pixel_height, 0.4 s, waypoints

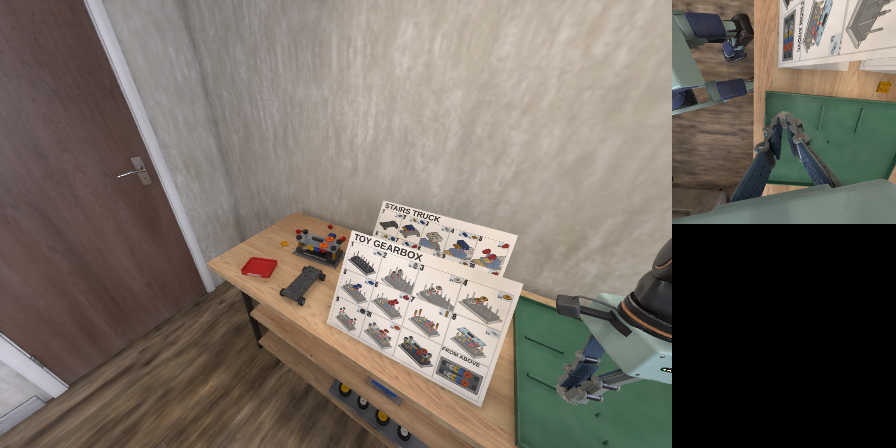R 422 449 189, 0 100 0, 23 0 97, 10. Base. Head 14 31. Camera 629, 0 52 86, 100 0 0

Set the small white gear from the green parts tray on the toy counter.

R575386180500500500498 B504530491
